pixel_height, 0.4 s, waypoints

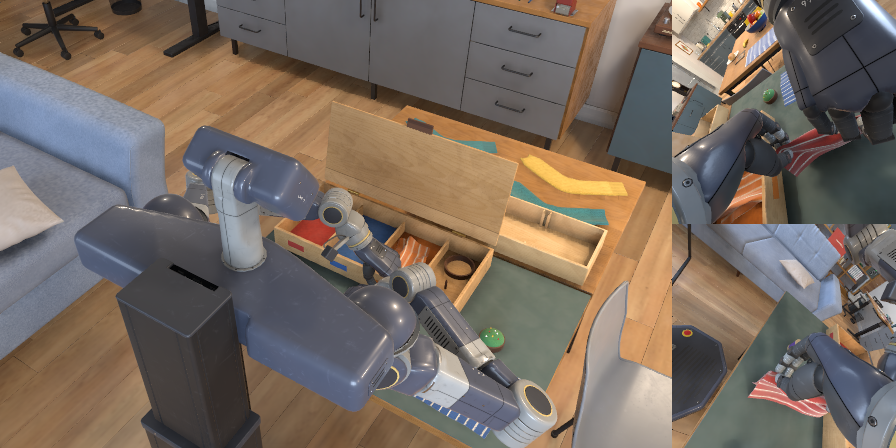R 38 1115 919, -2 100 1, -84 -2 55, 0, tips 16 42 122, 21 56 125, 4 56 125, -13 52 122, -28 54 109. L 101 1116 1031, 2 100 0, -92 2 39, 0, tips 16 -42 122, 21 -56 125, 4 -56 124, -12 -52 122, -27 -55 110. Base. Camera 1207, 0 66 75, 100 0 0

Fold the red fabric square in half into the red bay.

R352322115501500500500t500505498i499496498m500499500r500500500l500501500 L379284115t500495498i500504499m500501500r500500500l500500500 B500500500
